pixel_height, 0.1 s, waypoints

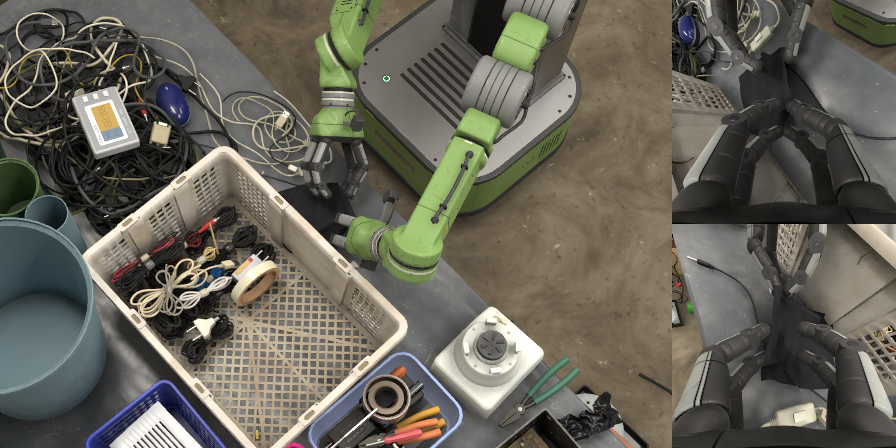R 16 1758 853, -4 48 -88, -88 -43 -20, 30, tips 18 -23 146, 18 23 147, -18 23 146, -18 -23 147. L 37 1741 764, -40 78 48, 86 50 -8, 0, tips 18 8 148, 18 -7 148, -18 -5 149, -18 5 149. Camera 1795, 1 91 41, 100 -1 0

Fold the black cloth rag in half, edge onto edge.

R331186037505495500499t500500500i500500500m500500500r500499500 L345231053500499500501t500487494i500516492m500516492r500484492
